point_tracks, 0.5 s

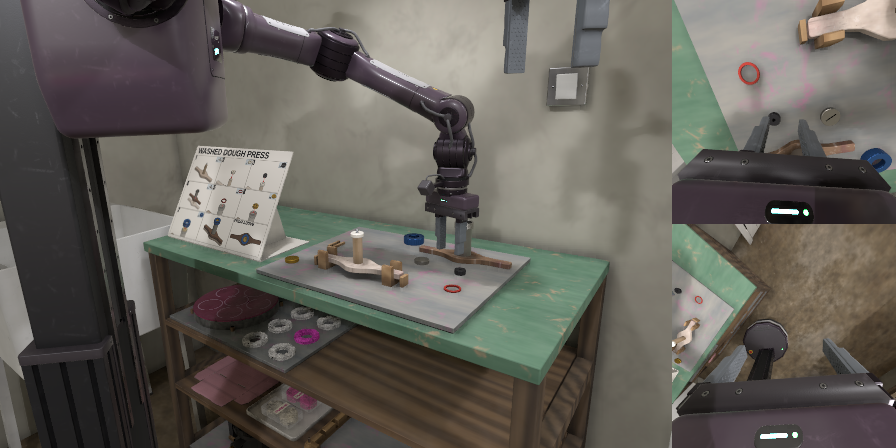R 203 -161 448, 4 96 27, 13 27 -96, 110. L 251 49 1018, 3 96 27, -57 -20 79, 41. Camera 1253, -4 -96 -27
0: (556.2, -85.0, 0.415)
1: (511.7, 61.2, 0.510)
2: (588.6, 50.9, 0.386)
10: (450.8, 191.7, 0.986)
11: (438.6, 241.9, 1.043)
12: (459.9, 248.5, 0.994)

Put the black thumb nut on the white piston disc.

0: (556.1, -85.3, 0.414)
1: (511.5, 61.1, 0.509)
2: (588.3, 50.9, 0.385)
10: (460.9, 204.1, 0.990)
11: (448.1, 253.6, 1.046)
12: (470.6, 260.4, 1.000)
